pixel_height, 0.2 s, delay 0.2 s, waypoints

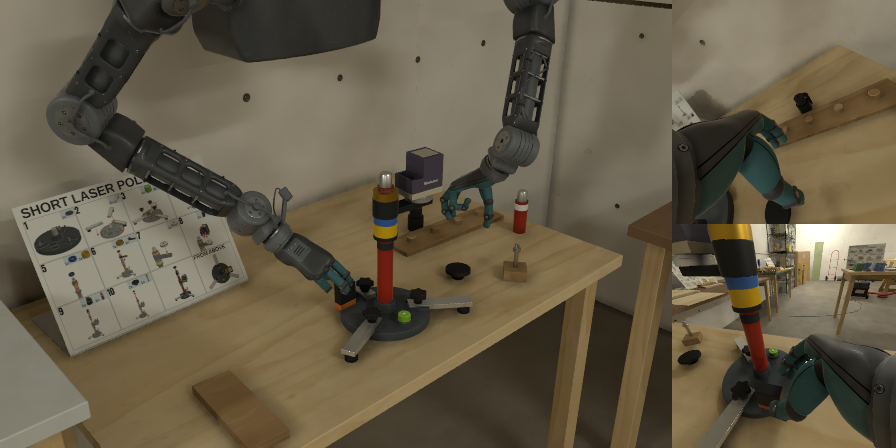R -17 718 1267, 44 82 37, 65 -1 -76, 42, tips 15 18 124, 23 75 125, 6 76 125, -10 40 66. L 286 695 1501, 0 100 0, 80 0 -60, 74, tips 15 -2 125, 24 -92 126, 6 -92 125, -10 -40 66. Base. Camera 805, -1 42 91, 100 2 0

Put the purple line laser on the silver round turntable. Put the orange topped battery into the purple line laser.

R341289057500500500501t500500501i500501501m500500501r500500499 L468217110500500500501t500500500i500499500m500500500r500500499 B500500500
